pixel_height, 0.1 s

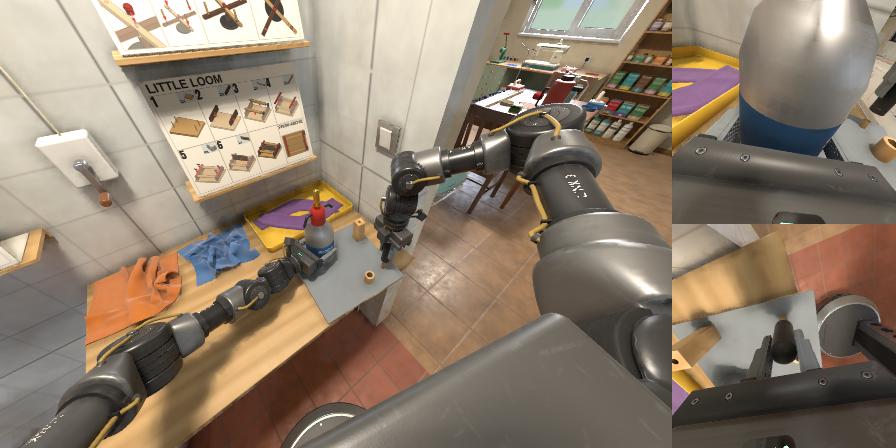R 164 565 447, 0 100 0, 52 0 -85, 29. L -47 603 509, 64 17 75, 76 0 -65, 92. Base. Head -22 45. Camera 668, 0 70 71, 100 0 0

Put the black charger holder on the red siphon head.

R388241143499500500494 L321243064500500500488 B500500500 E499500
